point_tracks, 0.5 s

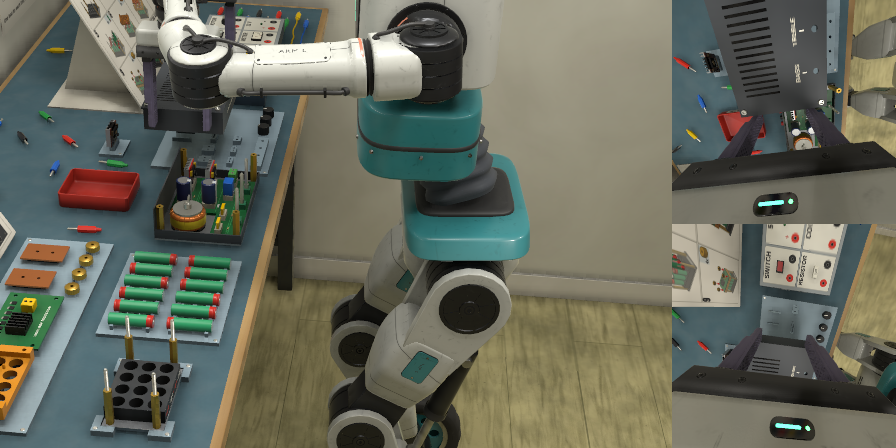R -244 -311 2079, -3 84 55, 100 7 -4, 80. L -263 -175 1889, -5 85 52, 100 8 -4, 80. Base. Camera 984, 4 -85 -53
0: (201.8, -5.9, 2.013)
1: (177.0, 53.7, 2.081)
2: (230.7, 57.1, 2.077)
10: (177.4, 52.7, 1.827)
11: (208.7, 121.3, 1.887)
12: (149.8, 116.9, 1.891)
base: (0.000, 0.000, 0.000)

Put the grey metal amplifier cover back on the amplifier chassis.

0: (210.5, 20.9, 1.903)
1: (183.5, 83.8, 1.968)
2: (240.3, 87.2, 1.964)
10: (185.3, 83.6, 1.724)
11: (218.9, 154.2, 1.786)
12: (156.7, 150.3, 1.790)
